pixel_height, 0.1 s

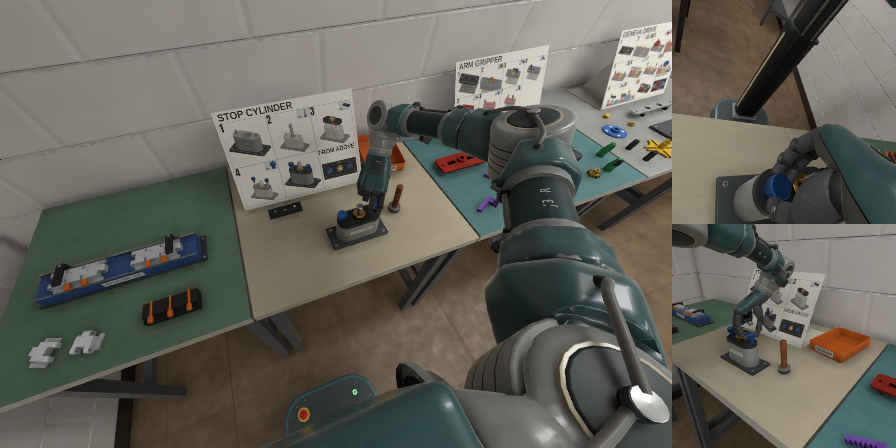R 111 551 454, 1 100 0, -23 0 -97, 19, tips 15 30 124, 24 64 125, 6 63 125, -10 40 59, -21 39 53. Base. Head -20 55. Camera 671, 0 82 57, 100 0 0

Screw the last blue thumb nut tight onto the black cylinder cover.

R375202120500557501485t501515495i499494498m501493498r500501498l500500499 B500500500
